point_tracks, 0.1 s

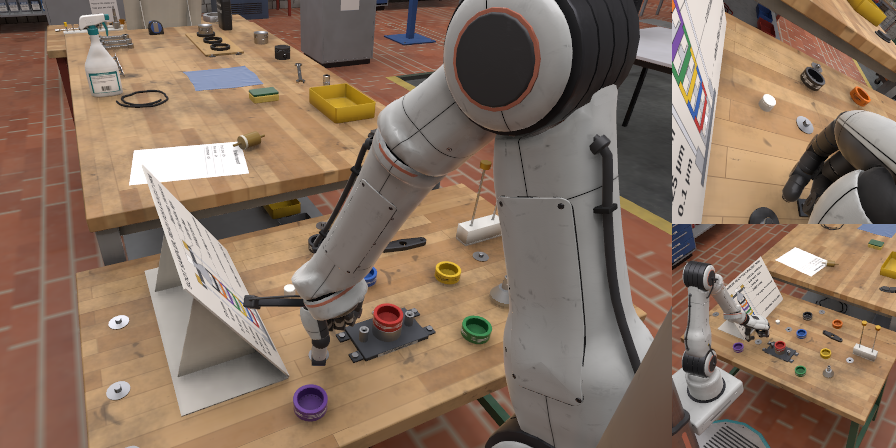R -30 221 922, -2 84 55, 3 -55 84, 18, tips 23 37 155, 25 90 157, 9 61 105, -14 57 93, -30 55 84. Base. Camera 725, 3 -84 -55
0: (318.9, 292.7, 0.856)
1: (318.1, 349.2, 0.906)
2: (319.3, 334.1, 0.938)
3: (0.023, 0.037, 0.155)
4: (0.025, 0.090, 0.157)
5: (0.009, 0.061, 0.105)
6: (-0.014, 0.057, 0.093)
7: (-0.030, 0.055, 0.084)
base: (0.000, 0.000, 0.000)

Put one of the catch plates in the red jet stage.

0: (319.2, 297.4, 0.862)
1: (318.1, 351.9, 0.915)
2: (319.1, 339.5, 0.941)
3: (0.024, 0.043, 0.154)
4: (0.026, 0.086, 0.157)
7: (-0.030, 0.056, 0.084)
